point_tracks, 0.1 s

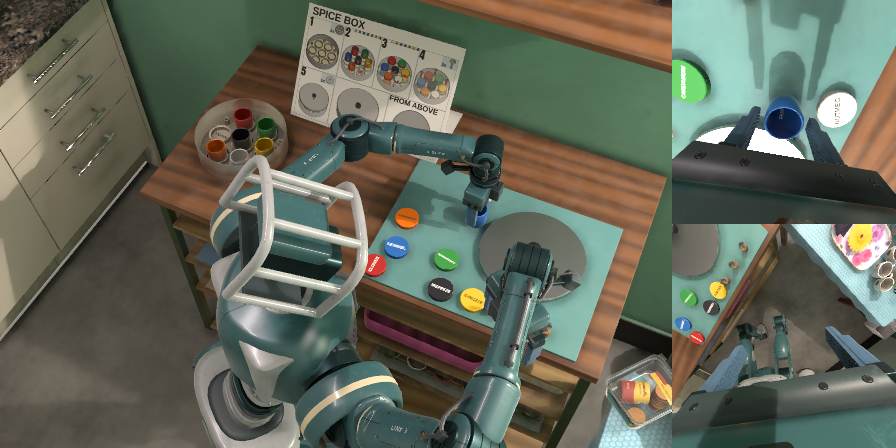R 299 183 1349, 4 58 81, 43 72 -54, 110. L 335 -33 1848, 4 58 81, 50 -72 49, 64. Base. Camera 2348, -4 -58 -81
0: (518.7, 294.0, 1.251)
1: (488.1, 299.9, 1.384)
2: (529.6, 360.1, 1.314)
10: (482.8, 177.2, 1.751)
11: (484.3, 196.7, 1.869)
12: (469.6, 222.0, 1.828)
base: (0.000, 0.000, 0.000)

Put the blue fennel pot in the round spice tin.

0: (518.6, 293.9, 1.251)
1: (488.1, 299.9, 1.383)
2: (529.6, 360.1, 1.313)
10: (482.6, 178.1, 1.753)
11: (484.1, 197.5, 1.871)
12: (469.5, 222.8, 1.830)
